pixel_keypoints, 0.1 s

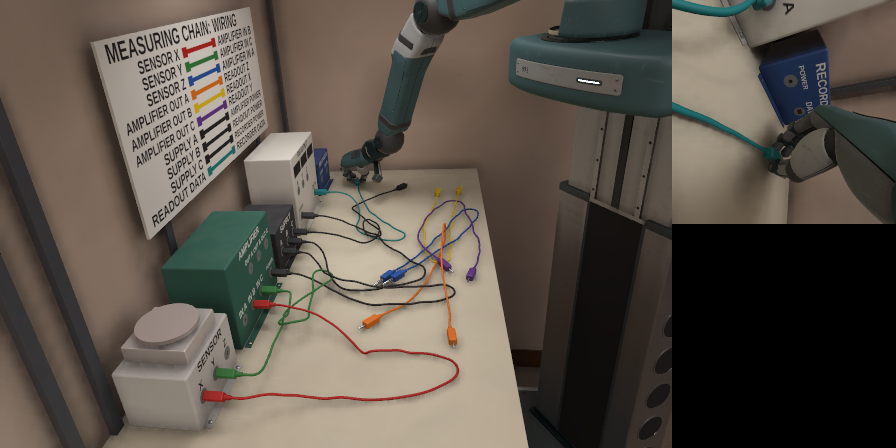R 64 -136 1514, 17 48 86, -91 -26 33, 12, tips 15 34 125, 24 60 126, 6 63 125. Base. Camera 567, -9 -89 -44

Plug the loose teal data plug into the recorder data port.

R515396501524433502518431499t501514495i498492497m499491498 B500500500
